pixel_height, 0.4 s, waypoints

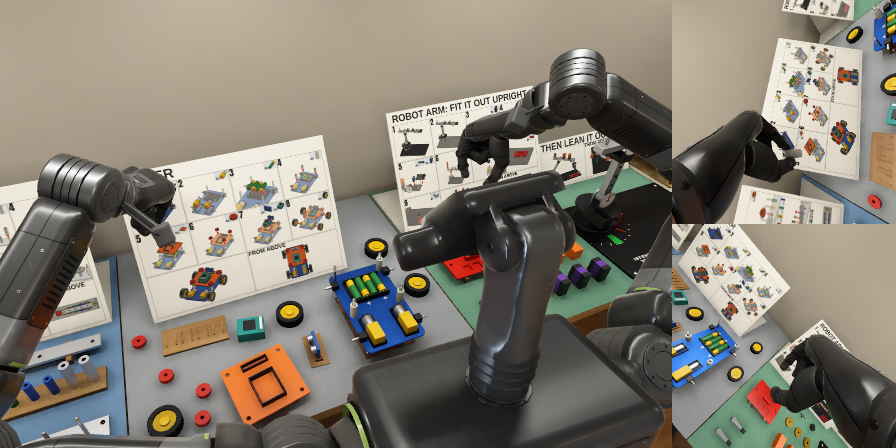R 245 452 669, 0 100 0, -65 0 76, 17, tips 15 24 124, 15 69 126, 6 44 74, -10 40 66, -21 40 59. L -302 493 589, -32 91 27, -43 11 -89, 2, tips 16 -34 124, 16 -57 126, 7 -45 63, -10 -43 56, -22 -42 50. Base. Camera 758, 0 64 77, 100 0 0

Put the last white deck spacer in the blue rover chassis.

R476175306500500500501t500500501i500499500m500500500l500500501 L251239215503510518498t501491498i501509497m500501501r500500500l501500500 B500500500
